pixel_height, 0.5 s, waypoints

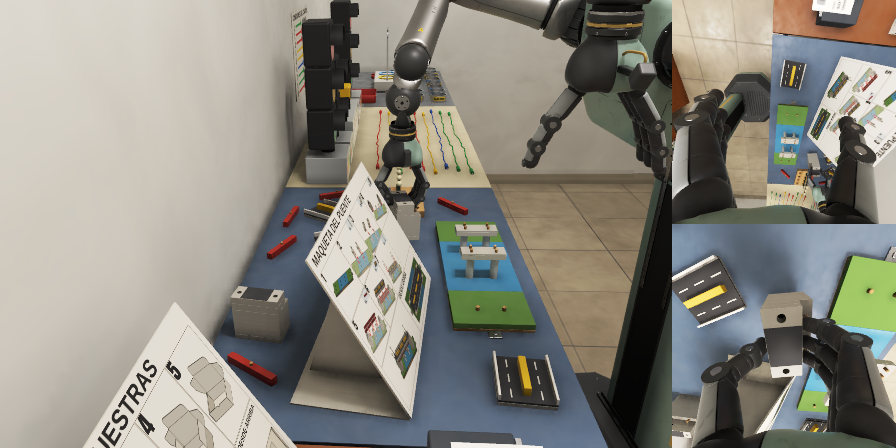R 136 509 1211, 0 100 0, 99 0 13, 33, tips 0 -26 145, 23 26 146, 0 25 146, -23 26 146. L 320 237 685, 0 100 0, -100 0 7, 126, tips 0 76 145, 23 -74 147, 0 -74 147, -23 -74 147. Base. Camera 636, -1 43 90, 100 3 0

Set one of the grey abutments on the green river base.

R420187139500567499485t500522492i500490498m500483494r500489497 L591154400 B500500500
